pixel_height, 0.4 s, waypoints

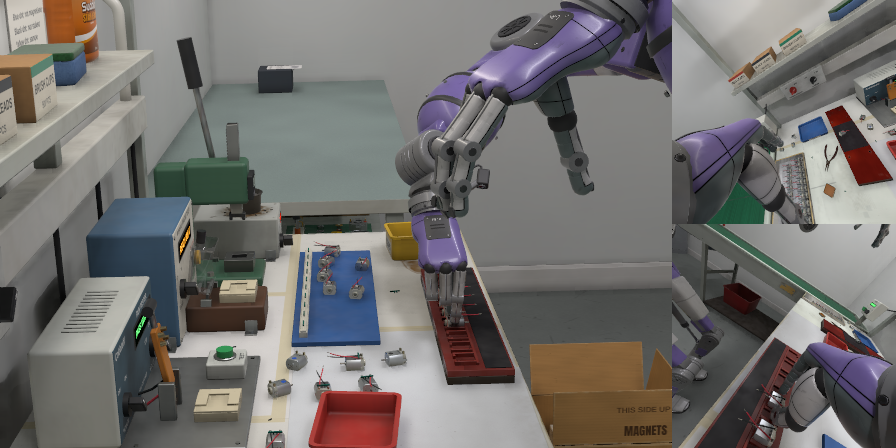R 150 525 1337, 6 100 2, 2 2 -100, 13, tips 15 25 124, 15 62 126, 7 45 62, -10 43 56. L 133 200 766, 0 100 0, 95 0 32, 96, tips 15 12 123, 21 -106 124, 4 -106 125, -13 -107 122. Base. Camera 570, -1 28 96, 100 3 0

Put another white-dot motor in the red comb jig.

R437286075500521501499t500502500i500504500m500498507r500498506 L514187370 B500500500
